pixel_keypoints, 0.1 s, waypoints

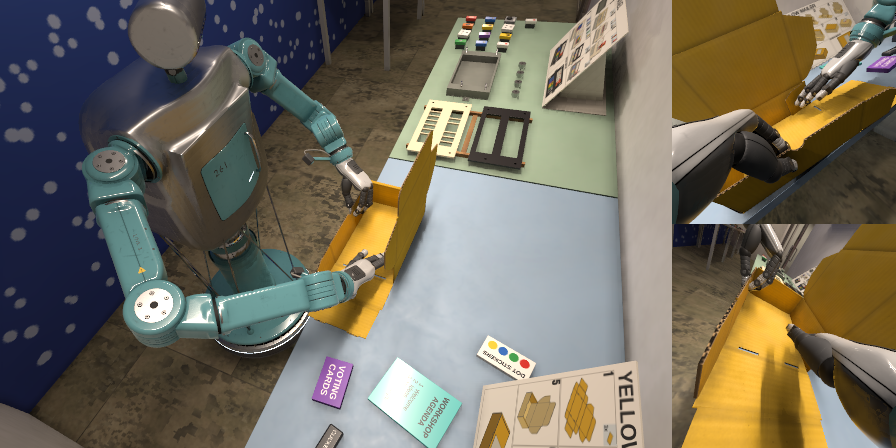R 60 150 930, 13 49 86, 75 -62 24, 28, tips 55 104 74, 26 141 100, 6 153 102. L 52 -35 1028, -3 86 50, -84 -29 46, 0, tips 16 -39 124, 20 -51 124, 5 -50 125. Base. Camera 1590, -11 -65 -75

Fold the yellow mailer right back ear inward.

R521560502519598503532581501t500500500i500503496m497499501 L521421506515481506522484506t504466483i499518490m500512494 B500500500
